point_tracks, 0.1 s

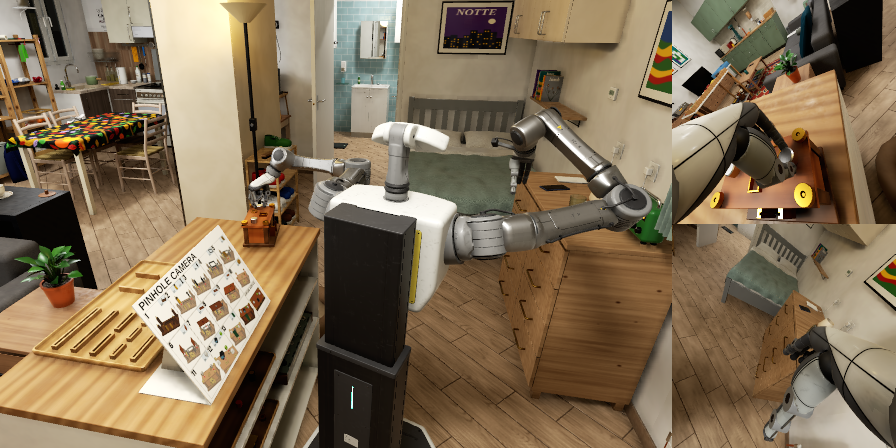R 609 -134 1428, 0 91 42, 49 -37 79, 104, tips 9 -10 133, 25 112 135, 7 113 135, -11 113 131. L -329 -82 1799, 0 91 42, 94 -14 31, 10, tips 16 -33 134, 16 -70 135, 7 -48 68, -11 -46 60. Base. Camera 808, 0 -91 -42
0: (519.4, 149.6, 1.378)
1: (509.9, 189.4, 1.379)
2: (515.4, 178.9, 1.477)
3: (0.009, -0.010, 0.133)
4: (0.025, 0.112, 0.135)
5: (0.007, 0.113, 0.135)
6: (-0.011, 0.113, 0.131)
10: (256.7, 177.4, 1.749)
11: (262.3, 203.5, 1.804)
12: (255.3, 204.3, 1.795)
13: (0.016, -0.033, 0.134)
14: (0.016, -0.070, 0.135)
15: (0.007, -0.048, 0.068)
16: (-0.011, -0.046, 0.060)
base: (0.000, 0.000, 0.000)

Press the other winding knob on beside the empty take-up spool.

0: (519.4, 149.7, 1.377)
1: (509.8, 189.5, 1.379)
2: (515.3, 178.9, 1.477)
10: (256.7, 177.7, 1.749)
11: (261.1, 204.0, 1.802)
12: (256.5, 204.6, 1.796)
13: (0.016, -0.033, 0.135)
14: (0.016, -0.069, 0.135)
